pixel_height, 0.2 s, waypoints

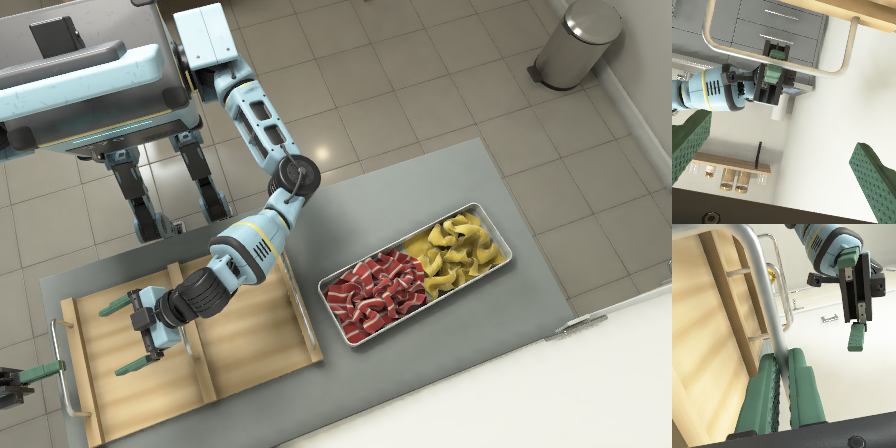R -521 1082 90, 94 1 35, 1 -100 0, 9. L -378 991 130, -85 37 -37, 40 0 -92, 108. Base. Camera 1205, 4 94 35, 100 -4 0

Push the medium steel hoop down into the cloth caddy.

R058366113500500499491 L114340213 B500500500
